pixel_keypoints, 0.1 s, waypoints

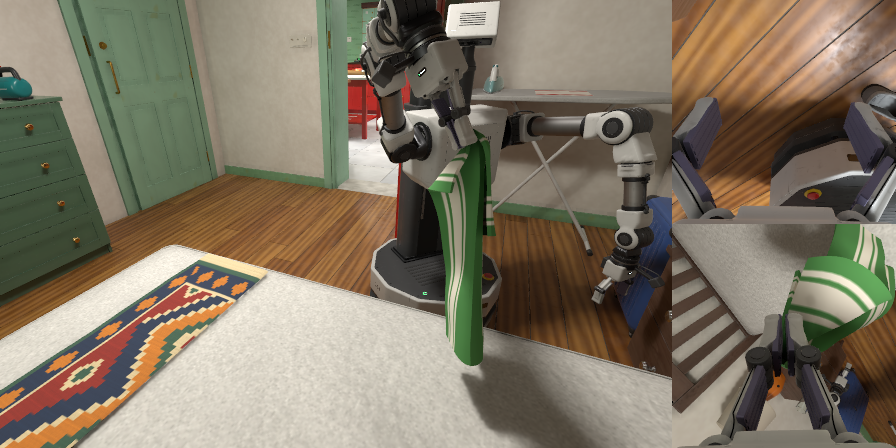R 189 -130 517, 37 93 0, -38 15 91, 3. L 855 231 1083, 3 89 45, -94 18 -28, 96. Camera 1122, -3 -89 -45

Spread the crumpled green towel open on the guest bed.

R595259500628366504620373495 L783561500756615500783602500
